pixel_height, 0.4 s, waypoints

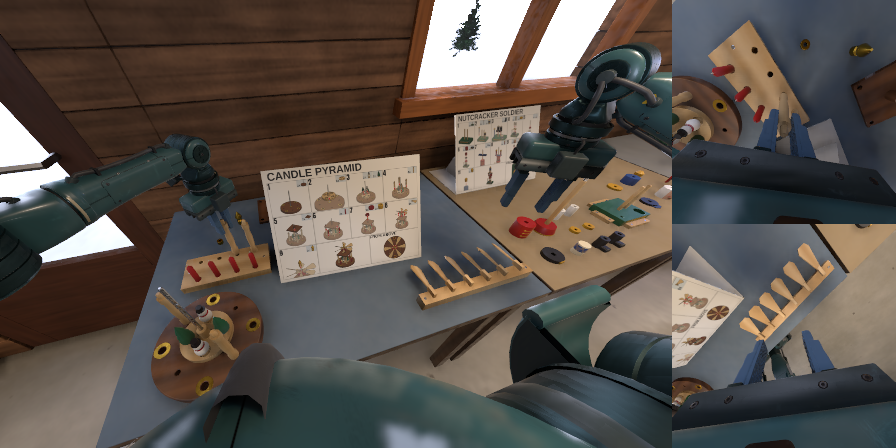R 363 266 342, 0 100 -1, 95 -1 -30, 50. L -294 410 423, 0 100 0, 47 0 88, 17. Base. Head -17 43. Camera 546, 0 69 73, 100 0 0

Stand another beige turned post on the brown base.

L216214197500518500494 B500500500 E499500
